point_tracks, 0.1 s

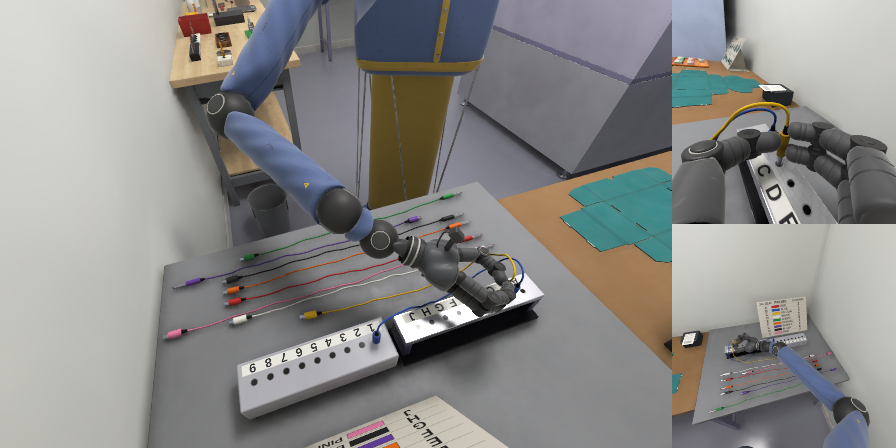R 330 122 582, 94 35 -5, -27 64 -72, 5, tips 0 -14 159, 15 13 159, -15 12 161. Base. Camera 652, -5 -68 -73
0: (446.8, 264.1, 0.587)
1: (505.1, 281.4, 0.591)
2: (506.9, 291.5, 0.573)
3: (0.000, -0.014, 0.159)
4: (0.015, 0.013, 0.159)
5: (-0.015, 0.012, 0.161)
base: (0.000, 0.000, 0.000)

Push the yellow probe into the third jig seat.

0: (446.7, 265.0, 0.588)
1: (505.0, 283.3, 0.590)
2: (506.4, 291.5, 0.576)
3: (0.000, -0.004, 0.153)
4: (0.015, 0.007, 0.156)
5: (-0.015, 0.004, 0.156)
